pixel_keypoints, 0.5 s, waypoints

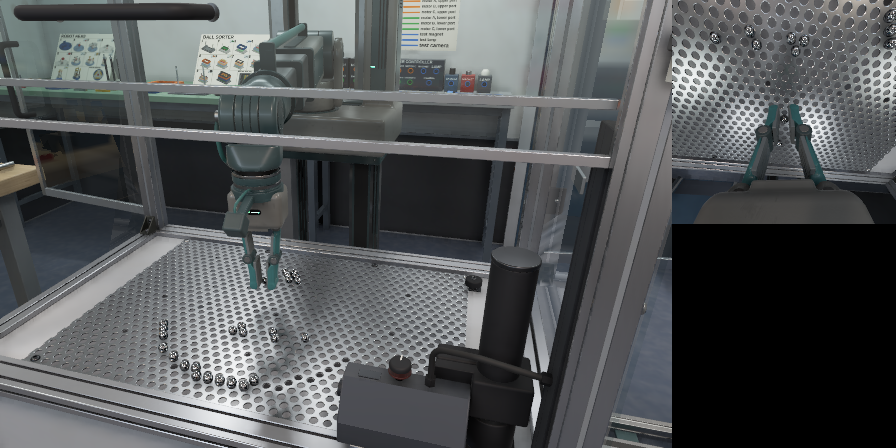R -103 76 682, 0 92 39, -100 -3 9, 11. Camera 382, 0 -92 -39

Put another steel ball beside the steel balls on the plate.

R447457556459569550443566555
